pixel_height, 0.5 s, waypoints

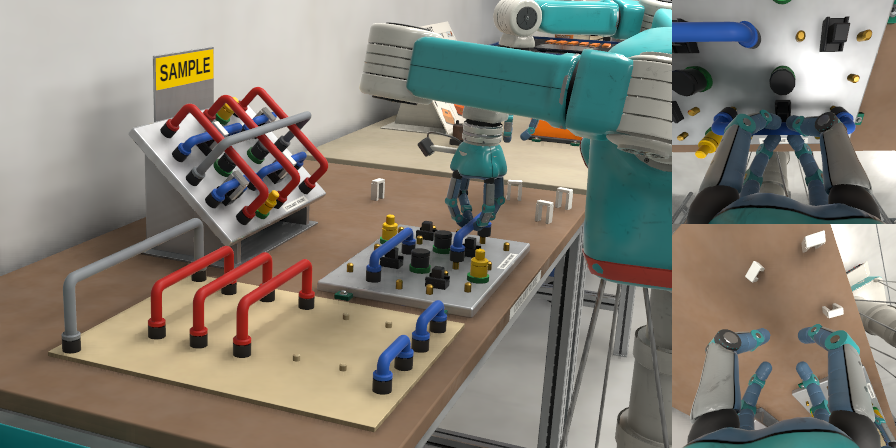R 332 332 1819, 0 100 0, -19 0 -98, 45, tips 0 -29 123, 29 0 123, 0 30 123, -30 0 123. L 227 411 1480, -3 100 2, -36 -3 93, 14, tips 0 13 120, 13 0 121, 0 -14 121, -14 0 121. Base. Camera 477, 1 27 96, 100 -3 0

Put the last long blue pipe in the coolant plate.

R507132145500500500499t500501500i499500500m500500500r501500500 L472224059500500500486t500480486i469500475m500532475r531500475 B500500500
